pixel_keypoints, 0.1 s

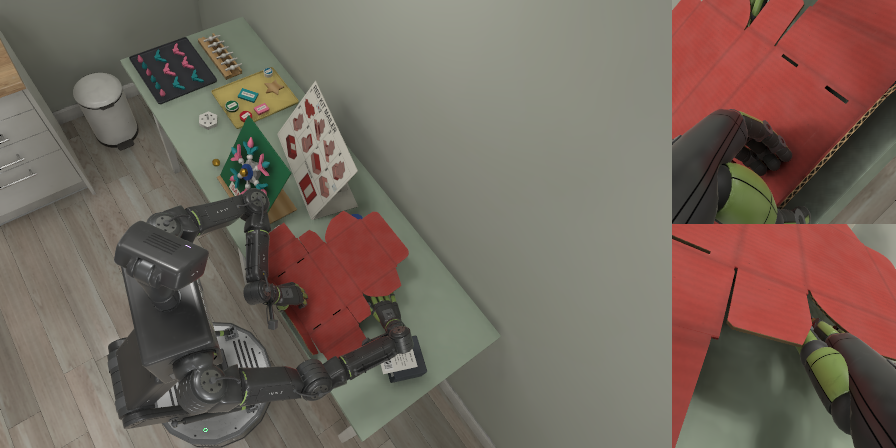R 153 320 1658, 0 33 94, -27 -91 32, 30, tips 55 104 75, 27 143 97, 4 154 101, -18 145 97, -40 123 85. L -149 281 1618, -10 47 88, -94 25 -24, 44, tips 15 -17 125, 21 -77 125, 4 -76 126, -12 -77 122, -28 -79 109. Base. Camera 2444, 10 -47 -88

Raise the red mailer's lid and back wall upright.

R546628500545645501541628499t501500500i500500500m500499501r500500500l500500500 L456606504447627505462620503t500499500i500499500m500500500r500500500l500501500 B500500500
